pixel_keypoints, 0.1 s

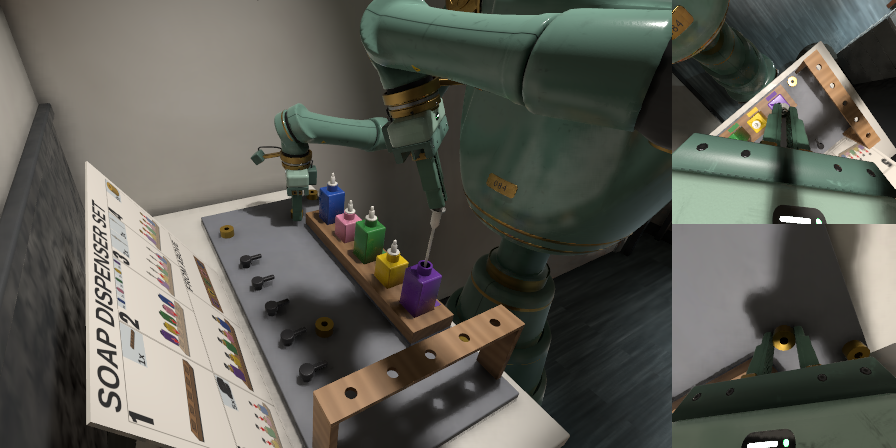R -93 -29 901, -5 84 54, -15 -54 83, 29. L 138 -38 518, 32 87 38, -39 49 -78, 9. Base. Camera 493, 4 -84 -54

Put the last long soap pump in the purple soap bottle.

R460411500461483513459477487 L576350520595478525598468512 B500500500
